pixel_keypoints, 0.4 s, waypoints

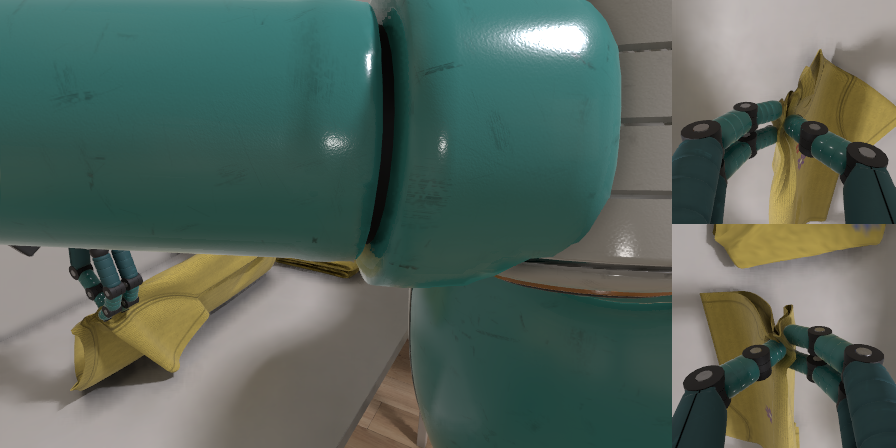R -114 -22 825, 1 93 37, 88 17 -44, 0, tips 0 -7 143, 12 7 145, -12 7 145. L -292 103 519, 1 93 37, -88 -17 44, 1, tips 0 8 143, 12 -9 145, -12 -10 145. Base. Camera 1229, -1 -93 -37

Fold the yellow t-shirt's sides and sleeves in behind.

R435381500t500517491i500486494m500486494 L241463494260593493269598497t500483491i500514494m500514494 B500500500
